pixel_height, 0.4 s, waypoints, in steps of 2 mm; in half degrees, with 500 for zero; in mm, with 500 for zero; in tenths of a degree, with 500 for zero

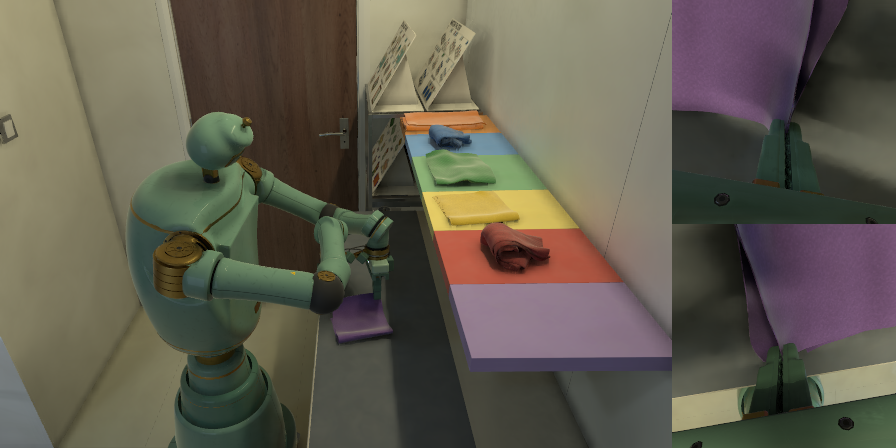R -29 871 1121, 3 99 -14, 10 -14 -98, 2. L 89 870 1140, -1 99 -14, -11 14 98, 2. Base. Camera 1767, -2 49 87, 100 3 0

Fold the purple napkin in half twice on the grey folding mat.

R334297447502500501521 L376293448500500500501
